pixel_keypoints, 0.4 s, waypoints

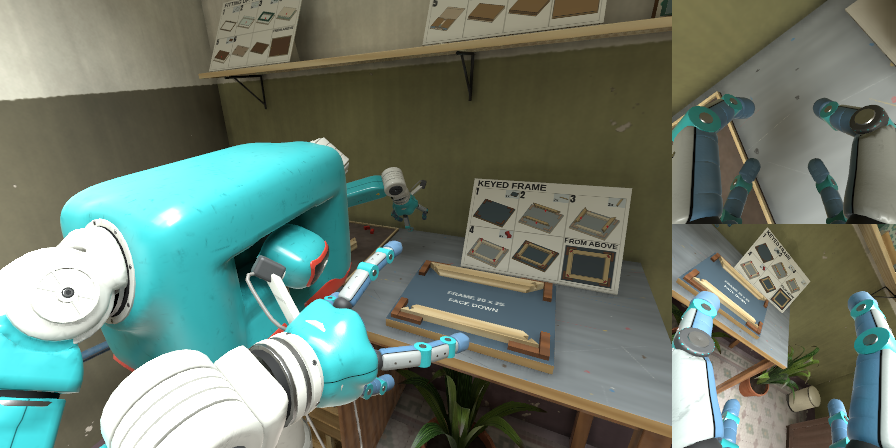R 54 97 359, 66 -10 74, 75 13 -65, 126, tips 0 -73 123, 72 0 123, 0 72 123, -72 0 123. L 267 -21 1229, 43 50 75, 89 -7 -46, 68, tips 0 41 124, 41 0 123, 0 -41 123, -41 0 123. Base. Camera 620, -8 -92 -39

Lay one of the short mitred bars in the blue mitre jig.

R466710500 L550456532569476546544494520i500500500m500500500r500500500 B500500500
